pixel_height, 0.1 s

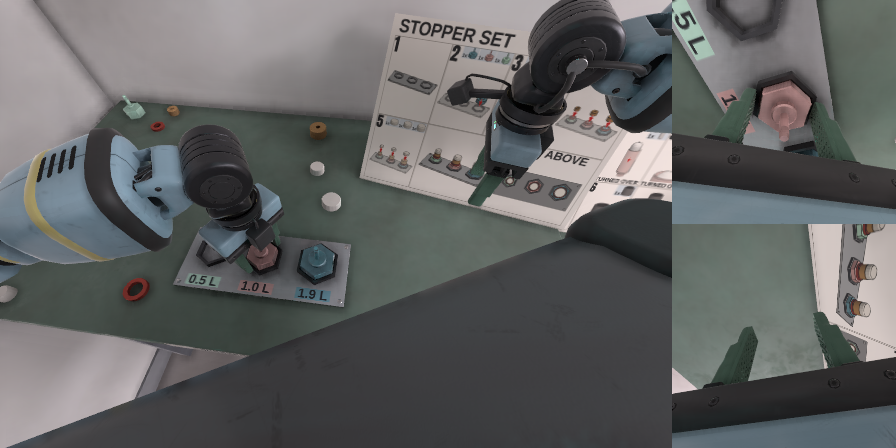R 237 338 300, 0 100 0, 33 0 95, 60. L -134 426 216, 0 100 0, 61 0 79, 58. Base. Camera 457, 0 84 54, 100 0 0

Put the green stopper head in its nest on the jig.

R478182119 L258246047500500500500
